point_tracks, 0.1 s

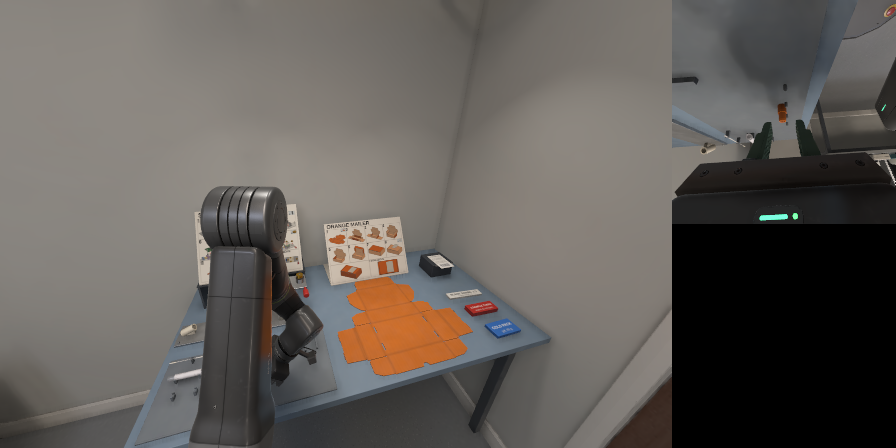R -224 438 620, -64 76 13, 27 39 -88, 33. Camera 707, 0 -92 -40
0: (280.6, 351.8, 0.604)
1: (254.7, 371.9, 0.644)
2: (253.8, 391.2, 0.597)

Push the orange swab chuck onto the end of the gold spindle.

0: (278.7, 353.8, 0.605)
1: (252.5, 374.5, 0.641)
2: (251.4, 391.5, 0.601)
